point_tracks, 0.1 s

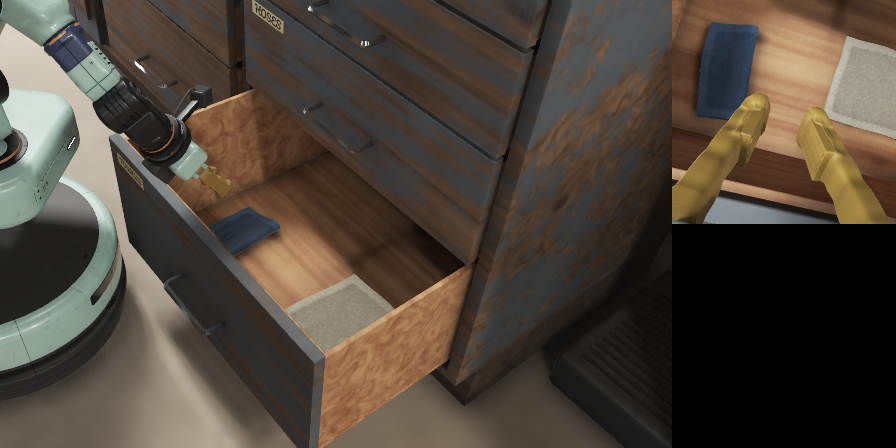R -182 -65 1099, 36 36 86, 66 56 -51, 22. Camera 1132, 6 -71 -70
0: (168.1, 143.1, 0.995)
1: (204.9, 172.2, 1.109)
2: (220.9, 186.8, 1.088)

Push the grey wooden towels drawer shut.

0: (141.2, 161.8, 0.959)
1: (191.2, 179.2, 1.072)
2: (206.3, 194.2, 1.052)
